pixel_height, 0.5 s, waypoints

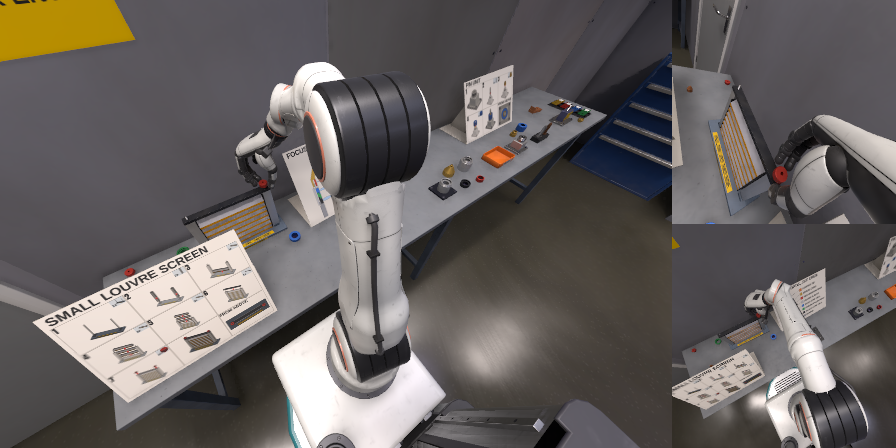R -238 539 599, 1 100 1, -94 0 34, 34, tips 22 39 177, 34 94 178, 9 94 178, -14 57 93, -31 55 84. Base. Head -34 52. Camera 778, 0 79 62, 100 0 0

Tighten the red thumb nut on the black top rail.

R263180238499425501501t500500500i500499500m500500500r500500500l501500499 B500500500
